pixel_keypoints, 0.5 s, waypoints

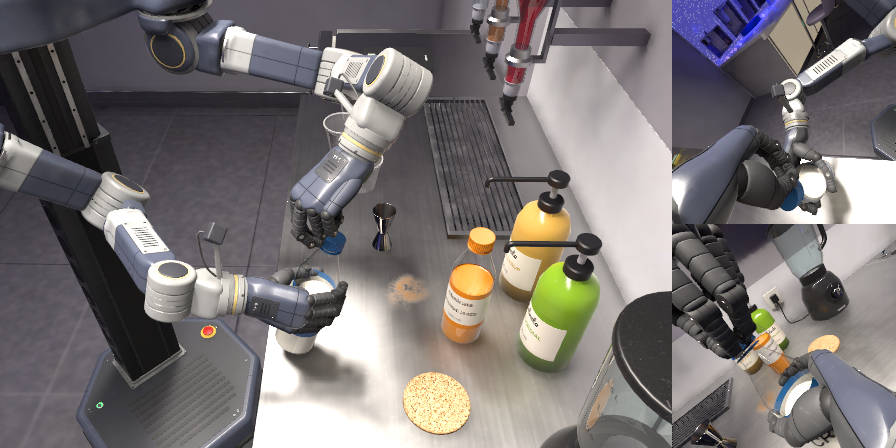R -14 88 855, 62 -22 75, 74 47 -48, 31, tips 17 26 123, 20 75 125, 4 68 123, -13 70 121, -27 77 108. L -24 16 777, 0 76 65, 81 -38 44, 0, tips 25 -44 120, 23 -54 124, 6 -53 123, -10 -43 56, -22 -42 51. Camera 749, 0 -74 -67

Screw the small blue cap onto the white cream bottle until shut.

R436618500481572496499589504t497518495i500486498m500499500r500500500l502497500 L482413498497507506472527491t491521503i502484502m500483502r500503505l501502504
